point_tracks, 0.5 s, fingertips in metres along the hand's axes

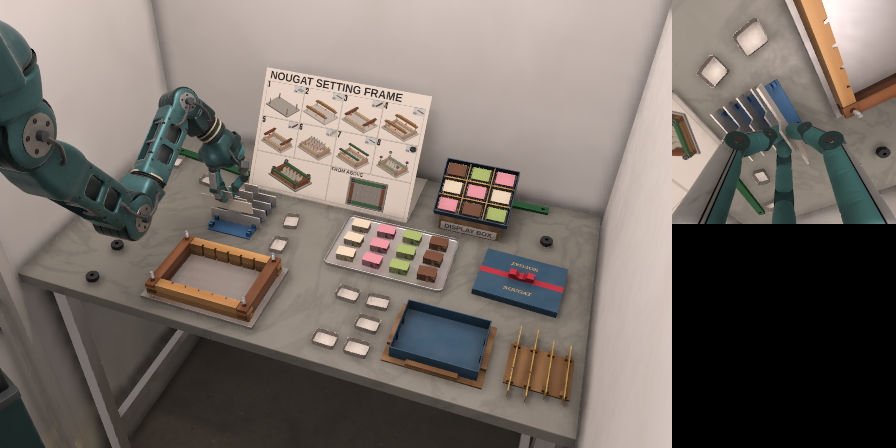R -247 -69 1516, 1 78 63, -99 11 -12, 1, tips 0 -8 152, 10 6 153, -7 4 152. Base. Camera 1012, 0 -78 -63
0: (219.5, 147.3, 1.440)
1: (230.3, 191.8, 1.517)
2: (220.9, 192.8, 1.514)
3 thumb: (0.000, -0.008, 0.152)
4 index: (0.010, 0.006, 0.153)
5 middle: (-0.007, 0.004, 0.152)
base: (0.000, 0.000, 0.000)

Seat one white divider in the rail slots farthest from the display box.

0: (217.2, 129.4, 1.412)
1: (228.1, 175.6, 1.489)
2: (219.0, 176.5, 1.487)
3 thumb: (0.000, -0.001, 0.149)
4 index: (-0.001, -0.001, 0.147)
5 middle: (0.001, -0.001, 0.147)
